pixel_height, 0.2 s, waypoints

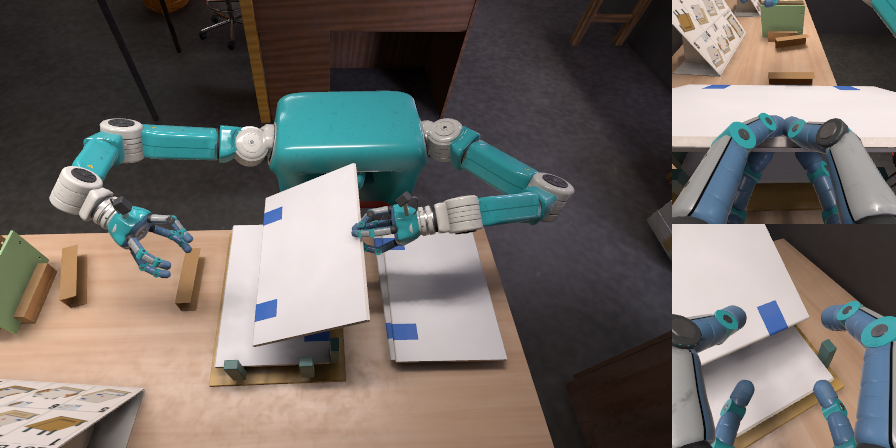R -295 639 364, 82 40 -41, -57 65 -50, 73, tips 0 -43 123, 43 0 123, 0 43 123, -44 0 123. L 60 666 441, -96 27 -2, -21 -69 69, 14, tips 0 7 123, 7 0 124, 0 -21 120, -22 0 121. Base. Camera 955, 2 82 57, 100 -2 0

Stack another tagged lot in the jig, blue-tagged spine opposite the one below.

R175254317500500500499t500501500m500499500r501500500 L334233284500499503486t501470473i459502447m503531481r533505478
